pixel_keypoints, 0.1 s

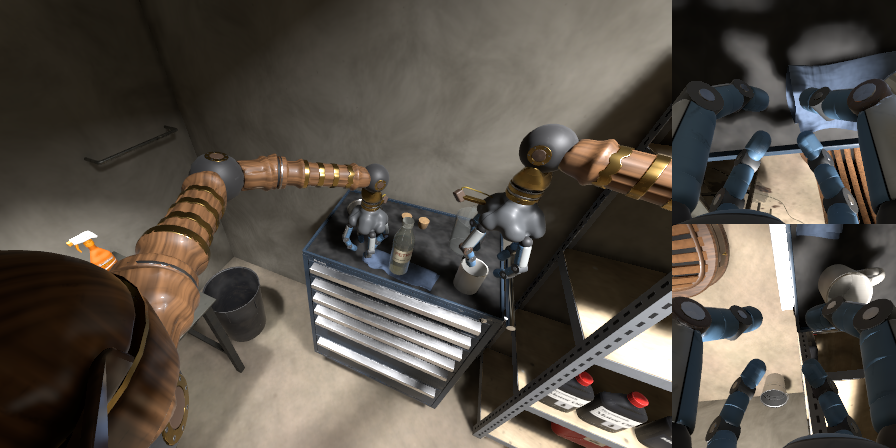R 369 82 653, 0 75 66, 98 -15 16, 64, tips 0 -42 179, 42 0 179, 0 42 179, -42 0 179. L 99 78 958, -4 74 67, 98 -9 16, 48, tips 0 34 179, 33 0 179, 0 -33 179, -34 0 179. Camera 1697, 0 -76 -66

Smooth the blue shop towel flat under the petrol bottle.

R670492498636553499663545498t500500500i500500500m499500501r500500500 L529476462534516464517518467t500500499i500500500m500500500r501500499
